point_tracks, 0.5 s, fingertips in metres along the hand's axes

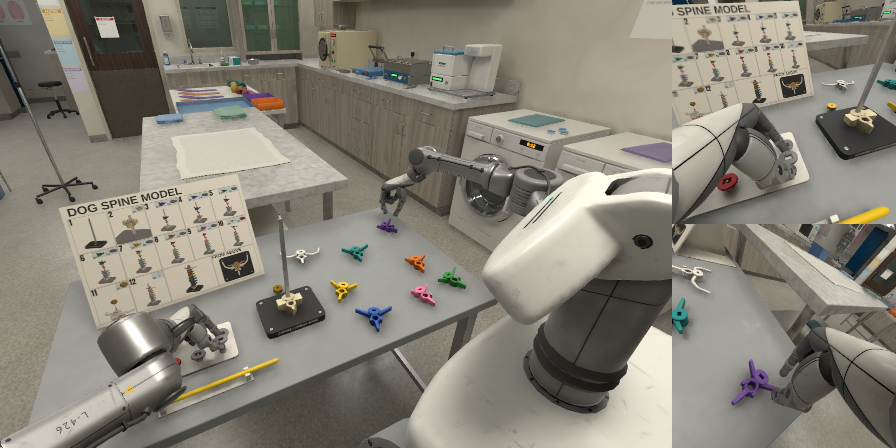R 195 -45 1194, -4 90 43, -88 -24 41, 10, tips 15 32 134, 16 69 135, 7 47 80, -11 44 72. L -257 249 727, 44 62 65, 47 45 -76, 10, tips 16 -32 134, 16 -68 135, 7 -47 75, -11 -45 67. Base. Camera 1394, 0 -86 -51
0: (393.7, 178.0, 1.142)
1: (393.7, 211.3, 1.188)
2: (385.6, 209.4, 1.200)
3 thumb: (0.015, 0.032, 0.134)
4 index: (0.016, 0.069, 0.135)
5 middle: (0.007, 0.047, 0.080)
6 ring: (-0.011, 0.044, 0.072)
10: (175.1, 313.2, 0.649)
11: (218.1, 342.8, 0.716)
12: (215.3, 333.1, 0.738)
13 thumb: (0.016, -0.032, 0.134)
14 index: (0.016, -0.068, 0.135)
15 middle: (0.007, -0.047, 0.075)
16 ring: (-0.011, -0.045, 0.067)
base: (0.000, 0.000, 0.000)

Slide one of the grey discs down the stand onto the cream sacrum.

0: (393.7, 177.7, 1.142)
1: (393.7, 211.0, 1.187)
2: (385.7, 209.1, 1.200)
4 index: (0.016, 0.070, 0.135)
5 middle: (0.006, 0.047, 0.081)
6 ring: (-0.010, 0.044, 0.071)
10: (173.7, 291.4, 0.629)
11: (217.6, 322.4, 0.700)
12: (215.6, 316.1, 0.715)
13 thumb: (0.015, -0.035, 0.133)
14 index: (0.017, -0.065, 0.134)
15 middle: (0.007, -0.047, 0.076)
16 ring: (-0.011, -0.044, 0.067)
